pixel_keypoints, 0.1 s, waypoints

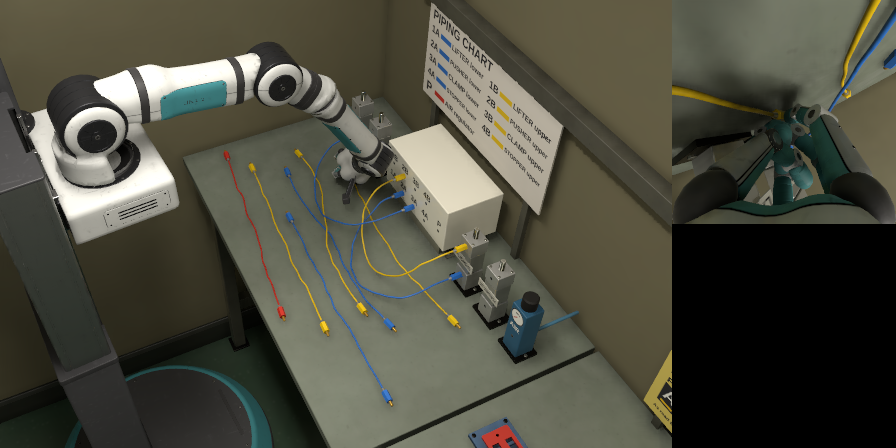R 25 -154 2039, -27 -1 96, -26 -96 -8, 23, tips 0 32 90, 10 -1 145, -3 -11 124, 8 -14 107, -10 -1 145. Base. Camera 1398, 0 -68 -73

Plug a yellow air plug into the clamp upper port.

R522403496511422497505394496t500496510i484500490m491495487r504498487l515502491 B500500500
